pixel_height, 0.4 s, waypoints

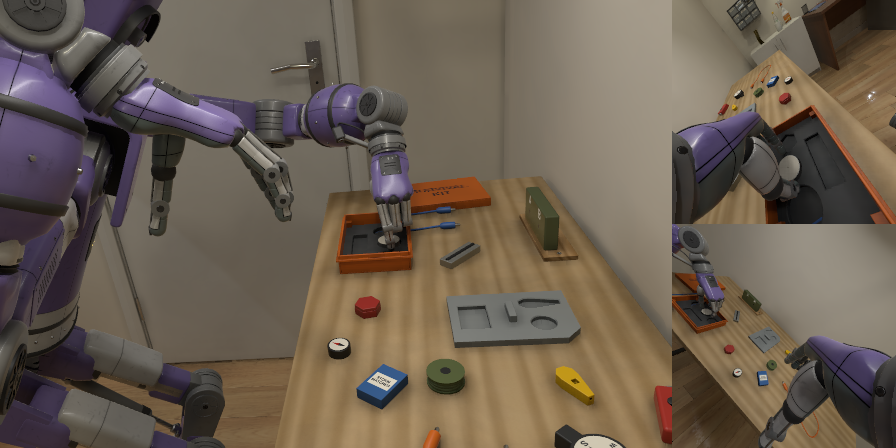R -136 200 501, 0 100 0, 98 0 20, 96, tips 15 -12 123, 21 106 124, 4 106 125, -13 107 122. L 43 424 877, 0 100 0, -3 0 100, 28, tips 15 -17 125, 15 -77 126, 6 -43 74, -10 -41 66. Base. Camera 451, -5 41 91, 99 11 0

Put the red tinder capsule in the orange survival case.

L385222055500497500503t500502500i500498500m500499499r500500500
